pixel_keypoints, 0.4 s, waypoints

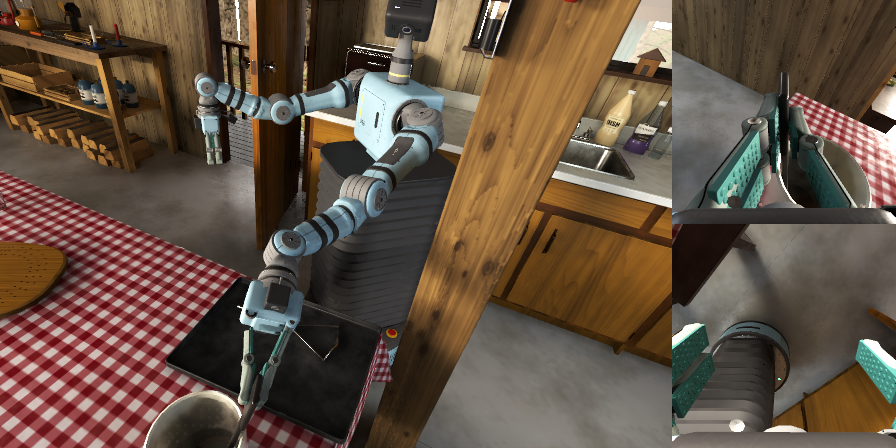R -416 -233 1190, -10 81 57, -35 -57 75, 120. L -106 216 453, -7 73 -68, -93 -29 -21, 7. Camera 698, 10 -81 -57

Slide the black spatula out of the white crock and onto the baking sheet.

R374345500 L457509335430630302449637301
